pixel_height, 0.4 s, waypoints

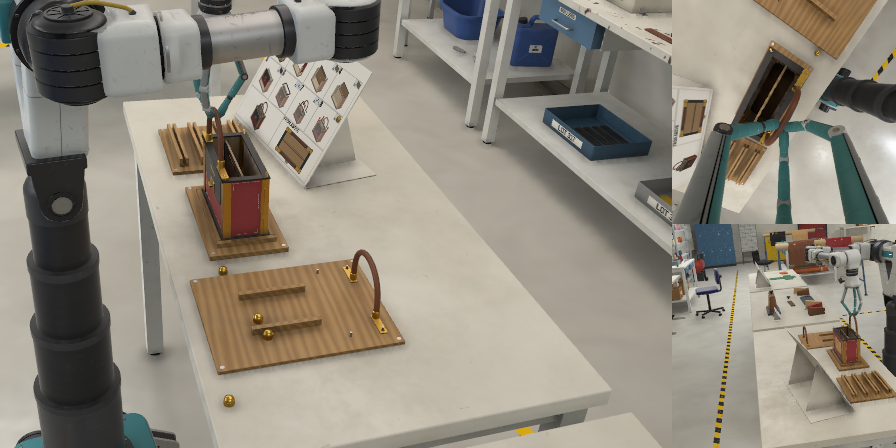R -189 665 1453, -3 100 1, -94 -2 -33, 5, tips 0 -13 199, 5 4 197, -6 4 197. Base. Camera 909, 4 53 85, 100 -8 0

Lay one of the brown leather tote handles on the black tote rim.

R212115236500500500508t500527489i495483495m505484495 B500500500
